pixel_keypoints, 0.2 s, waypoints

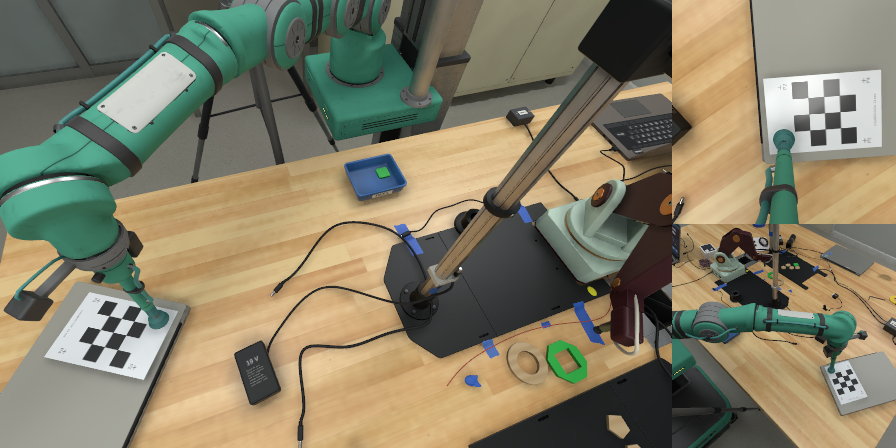R -309 168 553, -8 65 76, -99 -12 0, 40. Camera 594, 5 -53 -85

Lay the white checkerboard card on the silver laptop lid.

R295592502340646502307640502
